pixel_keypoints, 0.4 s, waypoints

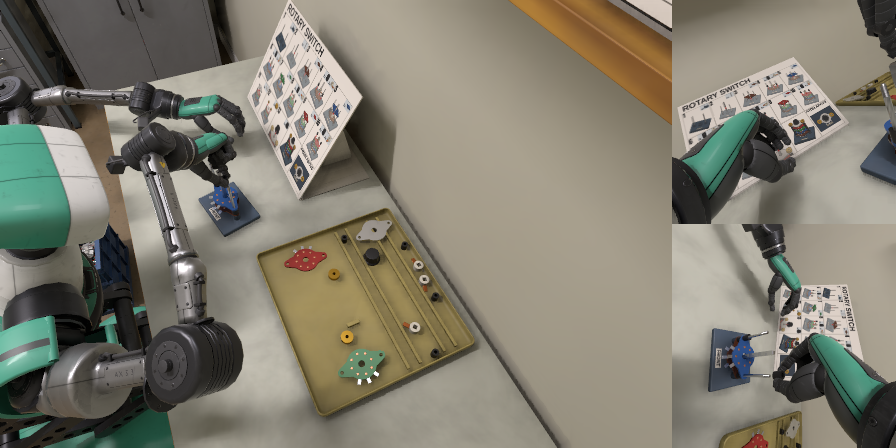R -228 -95 859, 37 54 75, 2 -82 58, 1, tips 16 35 124, 16 57 126, 7 45 63, -10 43 56, -22 42 51. L -252 -221 1039, 63 57 53, -78 46 42, 20, tips 15 -30 124, 21 -64 125, 4 -65 125, -12 -65 122, -27 -67 109. Base. Camera 806, 2 -58 -82

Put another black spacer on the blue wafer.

R352372507389437508390428504t502513496i501489496m500500500r500499500l501499501 L359313500392374501404358498t500500500i500500500m500500500r500500500 B500500500
